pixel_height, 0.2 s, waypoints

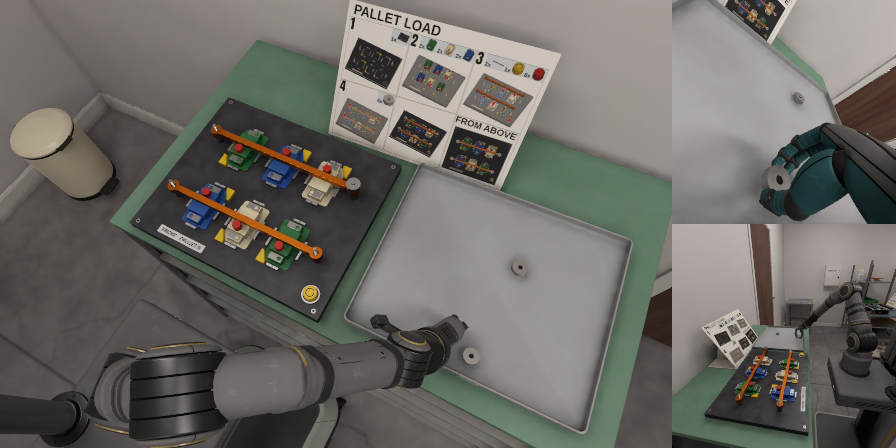R 138 829 166, 0 100 0, 85 0 53, 23, tips 13 21 104, 20 56 105, 5 58 105. Base. Camera 869, -6 90 44, 100 7 0

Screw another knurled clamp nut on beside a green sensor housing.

R441336049500500500485t502512497i499494499m500494498 B500500500
